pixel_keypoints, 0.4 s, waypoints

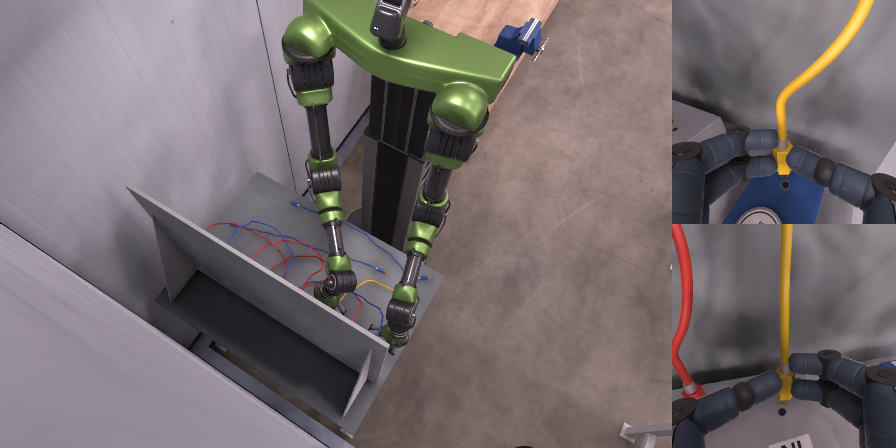R -21 326 1802, 10 72 69, 87 27 -41, 4, tips 0 -10 126, 12 12 131, -12 11 131. L 131 410 1757, -53 39 75, 70 70 12, 5, tips 0 10 126, 12 -12 131, -12 -11 131. Base. Camera 2692, -3 -42 -91

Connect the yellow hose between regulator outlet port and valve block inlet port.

R487606499490637498493639500t500512493i500488492m500487492 L558664501537680498534676499t500488493i500513493m500514493 B500500500
